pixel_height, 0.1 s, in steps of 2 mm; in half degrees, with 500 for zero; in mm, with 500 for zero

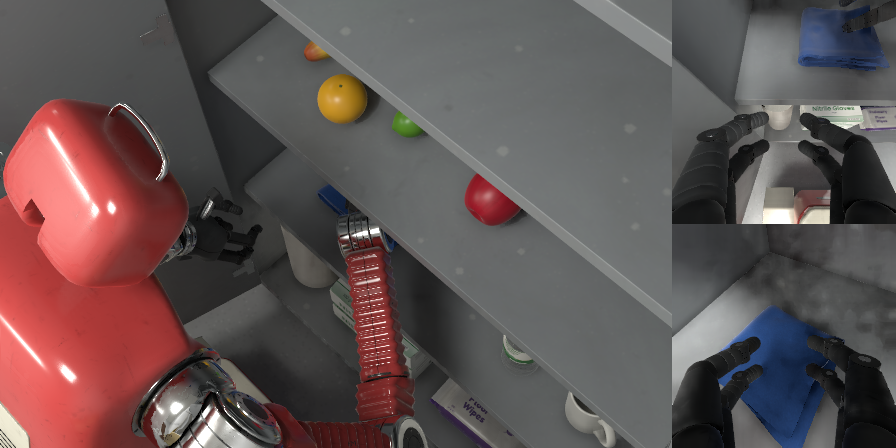R -40 1594 902, 13 70 71, 98 3 -21, 51, tips 19 -33 147, 18 34 147, -18 34 147, -18 -34 147. L -293 1610 848, 48 75 46, 68 1 -73, 34, tips 18 25 147, 18 -25 147, -18 -25 146, -18 26 147. Camera 2071, -7 88 47, 100 8 0

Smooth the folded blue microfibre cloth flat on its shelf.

R389196238497483502501t500500500i500500500m500500500r500500500 L262210240505501494501i500500500m500499500r500500500
